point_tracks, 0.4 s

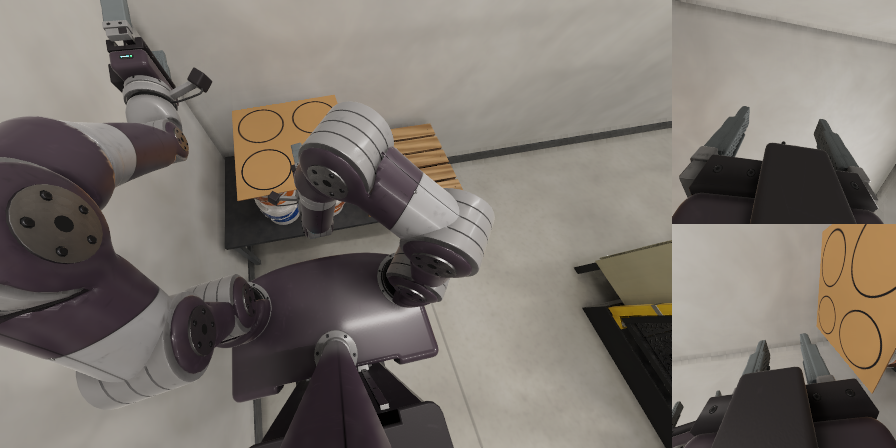R -101 -190 622, -26 -84 47, 11 46 88, 45. L -347 -340 394, -28 -95 15, 14 -19 -97, 94. Base. Camera 1134, 0 -40 -92
0: (307.4, 188.0, 0.566)
1: (295.4, 145.7, 0.593)
2: (301.4, 162.8, 0.650)
10: (148.5, 88.3, 0.376)
11: (110.7, -9.2, 0.338)
12: (158.0, 59.1, 0.449)
base: (0.000, 0.000, 0.000)

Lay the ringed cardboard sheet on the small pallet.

0: (307.7, 188.9, 0.570)
1: (295.8, 147.0, 0.597)
2: (301.7, 163.7, 0.655)
10: (150.3, 90.7, 0.379)
11: (113.1, -5.6, 0.342)
12: (159.4, 61.3, 0.452)
